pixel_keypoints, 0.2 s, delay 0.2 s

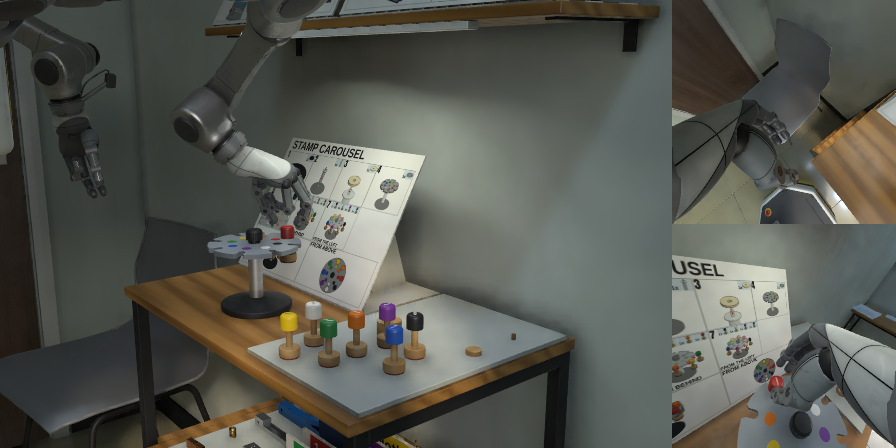R -90 -13 1325, 17 84 51, 94 1 -33, 32, tips 15 27 134, 26 75 136, 7 75 136, -11 43 71. L -466 -78 1454, 38 91 -14, 36 -29 -89, 49, tips 13 -18 134, 26 -84 136, 7 -84 136, -11 -43 72. Base. Camera 1238, -1 -98 -22

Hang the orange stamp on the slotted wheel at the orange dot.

R443401438449495442473496437t500501500i500499500m500500500r500500500 L244358500265431501262447498t500500500i501500500m500500500r500500500 B500500500
